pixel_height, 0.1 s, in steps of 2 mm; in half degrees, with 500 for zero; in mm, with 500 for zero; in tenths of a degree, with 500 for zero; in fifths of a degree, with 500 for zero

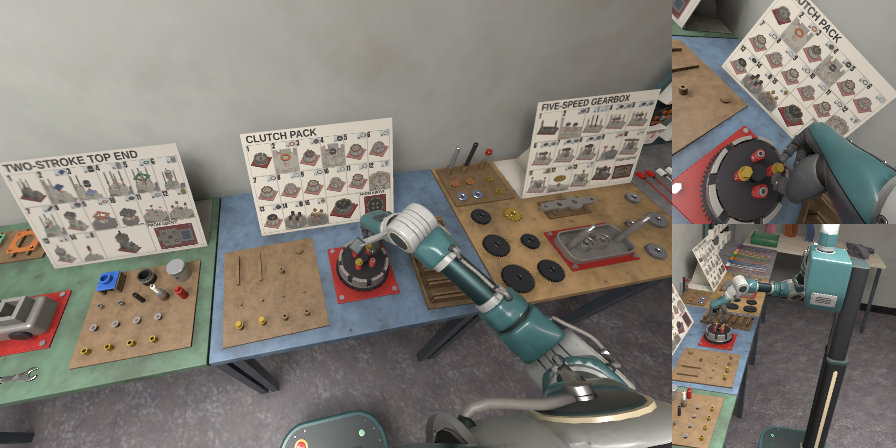R 86 622 401, 0 100 0, -38 0 93, 9, tips 15 30 124, 15 64 125, 6 43 70, -10 40 64, -22 40 57. Base. Head -11 53. Camera 1527, 0 80 60, 100 0 0

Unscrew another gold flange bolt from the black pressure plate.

R369243452502557499501t500501500i500500500m500500502r500500501l500500501 B500500500
